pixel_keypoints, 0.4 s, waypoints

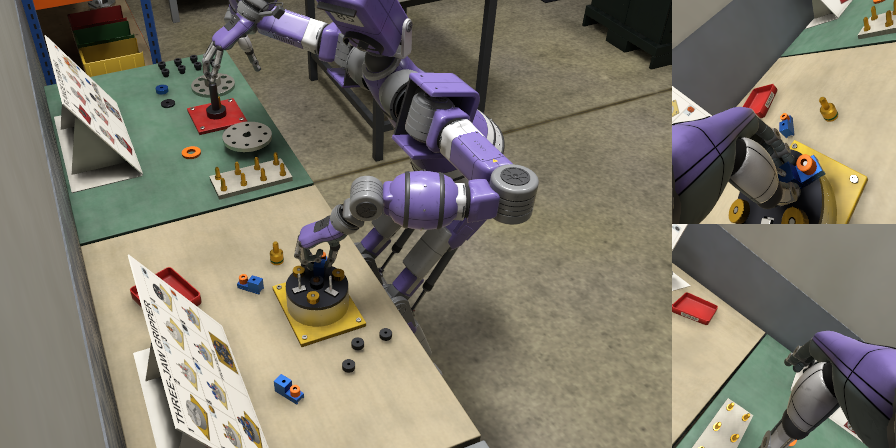R -247 -367 1834, 2 77 64, -90 29 -32, 96, tips 15 -12 123, 21 106 124, 4 106 125, -13 107 122. L -37 83 1643, 2 77 64, 99 6 -11, 21, tips 15 -27 125, 24 -63 126, 6 -63 126, -10 -40 66. Base. Camera 1211, -2 -77 -64

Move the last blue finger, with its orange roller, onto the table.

R393204500 L480492500487555501477555499t502474490i498513495m499513493r500500497 B500500500
